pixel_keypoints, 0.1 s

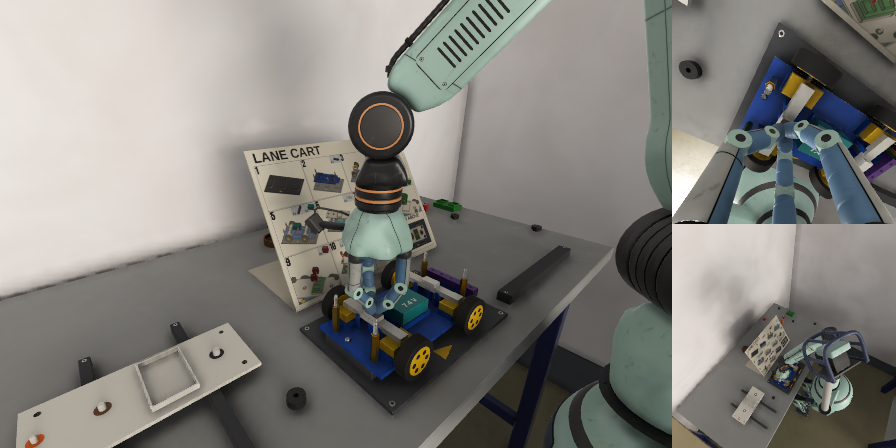R 55 116 480, 1 93 36, 76 -24 60, 0, tips 0 -5 145, 6 3 145, -4 4 146. Base. Camera 360, 0 -93 -37

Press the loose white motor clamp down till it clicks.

R540499496520628465552601526t500528479i466480465m535479464
